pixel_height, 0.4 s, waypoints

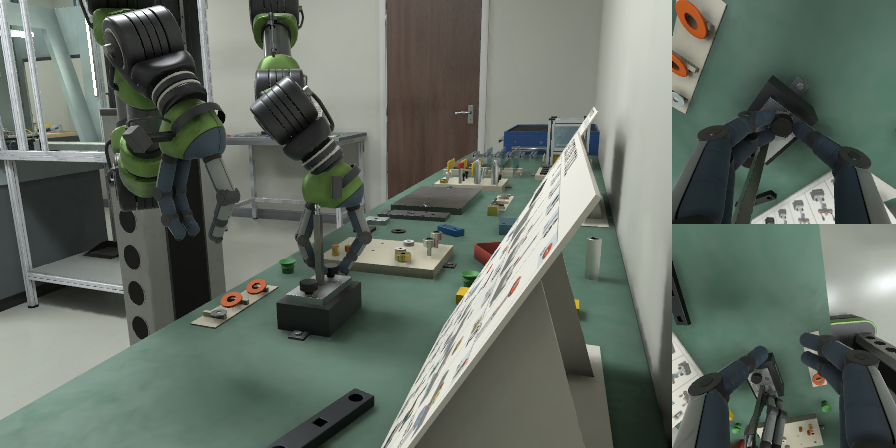R -172 152 655, 0 100 0, -83 0 55, 35, tips 0 -26 145, 12 26 147, -12 26 147. L -12 243 779, -3 99 -11, 99 5 15, 19, tips 0 18 145, 12 -19 147, -12 -17 146. Base. Camera 313, -1 23 97, 100 3 0

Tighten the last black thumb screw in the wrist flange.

R199226162500500500501t500500500i500500500m500500500 L331264069501597501481t500484494i500514495m500512496 B500500500
